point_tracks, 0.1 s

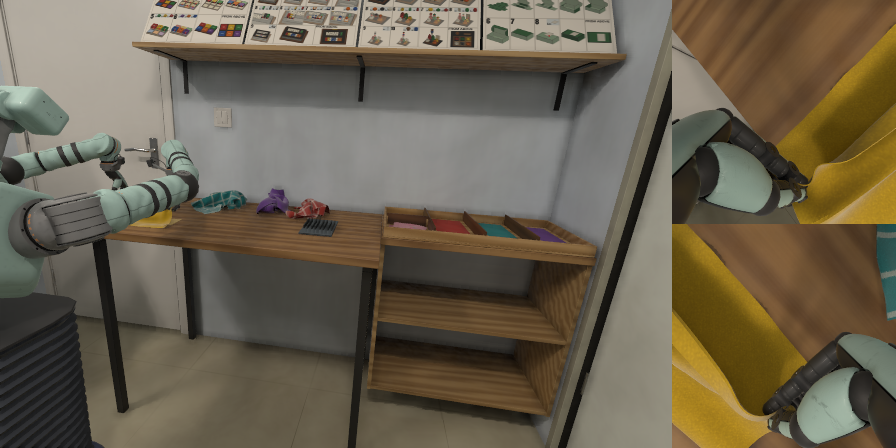R -612 -59 1205, -14 89 -44, 8 45 89, 0, tips 7 36 103, 15 40 105, 3 46 106. L -830 -88 1241, -12 96 -25, -10 -26 -96, 0, tips 13 -36 104, 18 -40 105, 2 -38 105. Base. Camera 1158, 6 -96 -27
0: (178.7, 179.6, 1.258)
1: (165.7, 205.4, 1.196)
2: (168.6, 208.2, 1.214)
3: (0.007, 0.036, 0.103)
4: (0.015, 0.040, 0.105)
5: (0.003, 0.046, 0.106)
10: (123.2, 170.3, 1.270)
11: (112.2, 198.8, 1.231)
12: (116.2, 200.6, 1.250)
13: (0.013, -0.036, 0.104)
14: (0.018, -0.040, 0.105)
15: (0.002, -0.038, 0.105)
base: (0.000, 0.000, 0.000)

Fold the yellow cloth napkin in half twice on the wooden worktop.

0: (179.2, 180.3, 1.261)
1: (166.2, 206.1, 1.199)
2: (169.1, 208.8, 1.216)
3: (0.015, 0.052, 0.096)
4: (0.017, 0.029, 0.100)
5: (0.004, 0.038, 0.102)
10: (124.2, 171.2, 1.277)
11: (112.8, 199.3, 1.235)
12: (116.7, 201.2, 1.254)
13: (0.015, -0.057, 0.095)
14: (0.015, -0.025, 0.097)
15: (0.004, -0.032, 0.102)
